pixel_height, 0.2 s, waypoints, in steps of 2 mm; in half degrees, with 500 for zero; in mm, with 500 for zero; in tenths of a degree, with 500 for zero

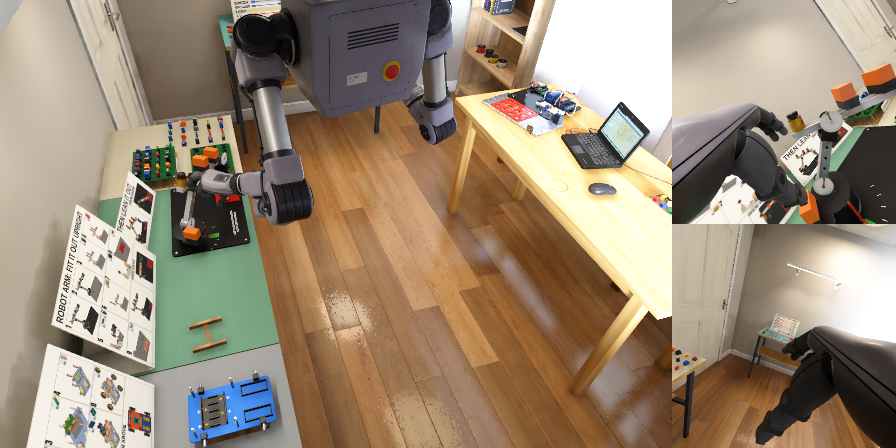R 81 700 1608, -43 86 27, -19 -38 90, 96, tips 15 -12 123, 26 105 124, 5 106 125, -16 106 122, -40 102 103. L -394 901 1083, -55 82 16, 79 58 -23, 79, tips 15 0 125, 25 -94 126, 5 -94 125, -11 -40 66, -27 -38 59. Base. Camera 1947, 0 69 73, 100 0 0

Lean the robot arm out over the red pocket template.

R358056623 L208193522500500500500t500500500i500500500m500500500r500500500
